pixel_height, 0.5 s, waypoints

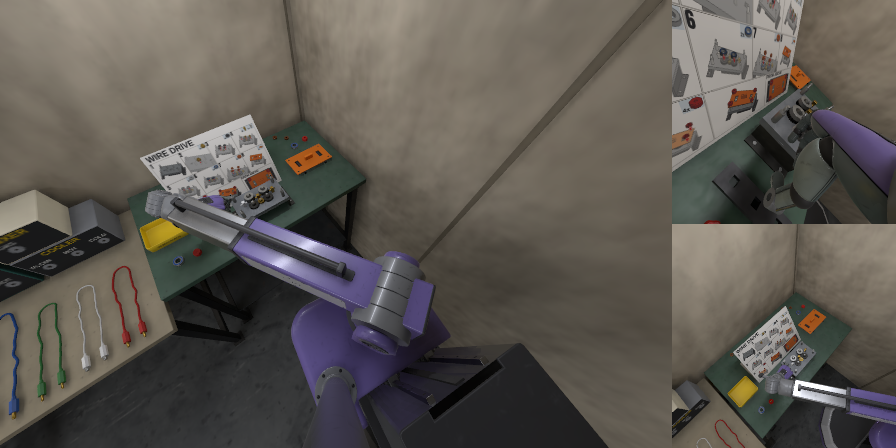R -441 734 472, 0 100 1, 68 -1 73, 26, tips 16 17 107, 16 79 105, 6 36 86, -9 31 76, -18 32 67. Base. Camera 826, 0 86 50, 100 0 0

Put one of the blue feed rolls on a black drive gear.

R192241056500475501499t500500500i500500500m500500501r500500501l500501504 B500500500
